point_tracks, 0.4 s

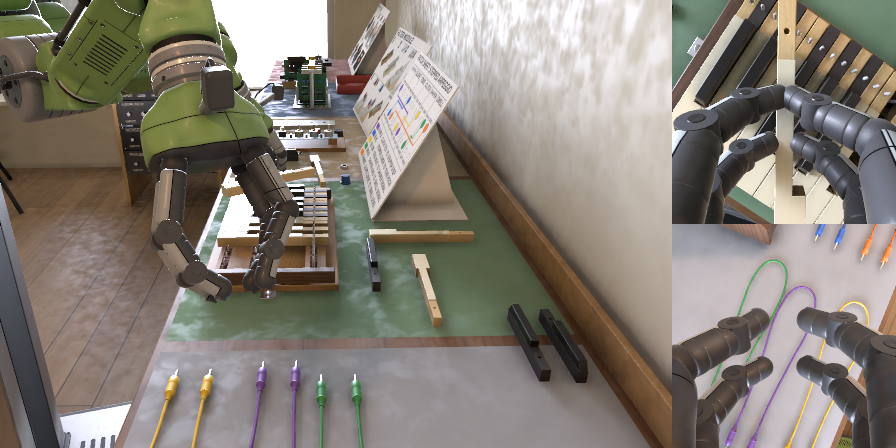R -76 41 452, 24 97 -8, -90 19 -40, 17, tips 19 -16 147, 18 16 146, -18 16 146, -18 -16 147. L -119 -100 1108, 34 72 60, 56 36 -75, 0, tips 18 5 145, 18 -4 145, -18 -10 146, -18 12 146. Base. Camera 486, 0 -91 -42
0: (200.9, 126.3, 0.461)
1: (258.1, 271.5, 0.459)
2: (211.5, 282.3, 0.445)
3: (0.019, -0.016, 0.147)
4: (0.018, 0.016, 0.146)
5: (-0.018, 0.016, 0.146)
6: (-0.018, -0.016, 0.147)
10: (243.1, 116.1, 1.036)
11: (273.8, 170.9, 1.101)
12: (268.6, 167.8, 1.116)
13: (0.018, 0.005, 0.145)
14: (0.018, -0.004, 0.145)
15: (-0.018, -0.010, 0.146)
16: (-0.018, 0.012, 0.146)
base: (0.000, 0.000, 0.000)

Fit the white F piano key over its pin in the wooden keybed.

0: (200.6, 126.5, 0.461)
1: (258.1, 271.7, 0.459)
2: (211.2, 282.5, 0.444)
3: (0.019, -0.017, 0.147)
4: (0.018, 0.016, 0.147)
6: (-0.018, -0.016, 0.146)
10: (240.8, 128.7, 0.964)
11: (273.8, 191.7, 1.010)
12: (272.6, 187.5, 1.028)
13: (0.018, -0.021, 0.127)
14: (0.018, 0.034, 0.115)
15: (-0.018, 0.032, 0.116)
16: (-0.018, -0.030, 0.117)
